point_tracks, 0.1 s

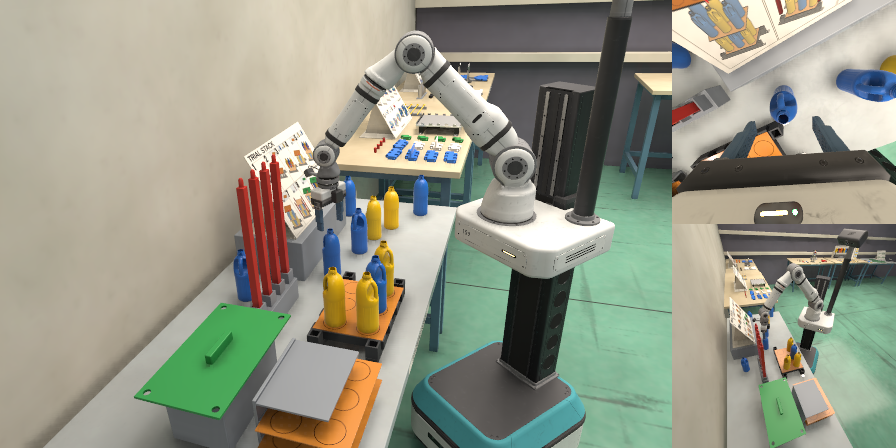R -18 -7 1567, 5 90 43, 65 -35 67, 80. Base. Camera 868, -5 -90 -43
0: (327.2, 184.9, 1.515)
1: (318.5, 226.5, 1.533)
2: (339.7, 215.3, 1.600)
base: (0.000, 0.000, 0.000)

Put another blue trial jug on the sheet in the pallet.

0: (327.2, 185.2, 1.515)
1: (318.6, 226.9, 1.534)
2: (339.6, 215.6, 1.601)
